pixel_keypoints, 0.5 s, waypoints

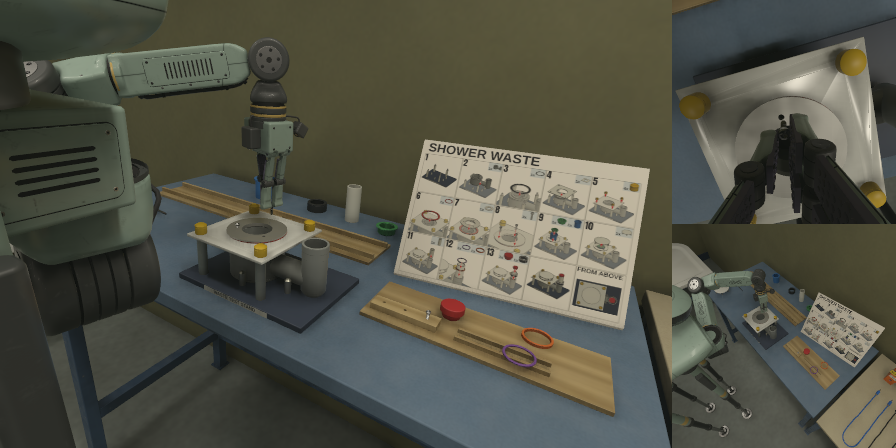R -130 -51 759, -6 93 37, 68 31 -66, 8. Base. Camera 1252, 7 -93 -37

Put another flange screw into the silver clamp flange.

R431372504428462501434466508 B500500500
